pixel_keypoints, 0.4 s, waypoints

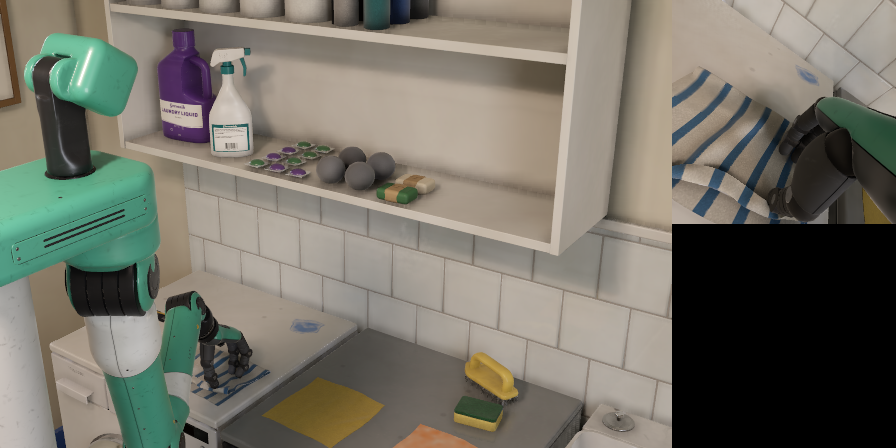R -267 360 2041, 1 93 37, 59 -30 75, 48, tips 21 25 153, 30 94 154, 6 93 154. Camera 1124, -1 -93 -38

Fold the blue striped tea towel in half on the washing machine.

R383660498374738495398715501t500494500i500509501m501509500
